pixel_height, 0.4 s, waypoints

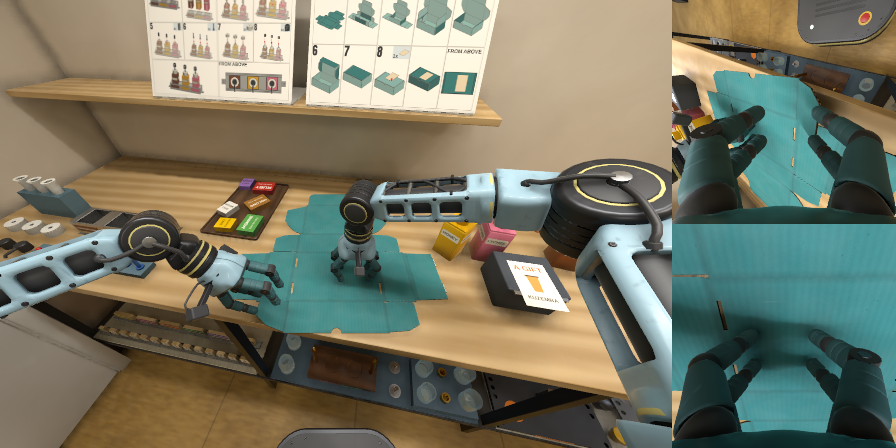R 47 479 338, 0 100 0, -100 0 0, 52, tips 19 -34 131, 19 34 131, -19 34 131, -19 -34 131. L -140 415 233, 59 81 1, -81 59 1, 48, tips 19 36 131, 19 -28 130, -19 -28 130, -19 36 131. Base. Head 0 43. Camera 497, 0 68 73, 100 0 0

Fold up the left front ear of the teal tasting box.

R353273005500500499501t500503500i500505501m500505501r500501500 L257304040500500497507t500501500i500491500m500491500r500501500 B500500499 E500500
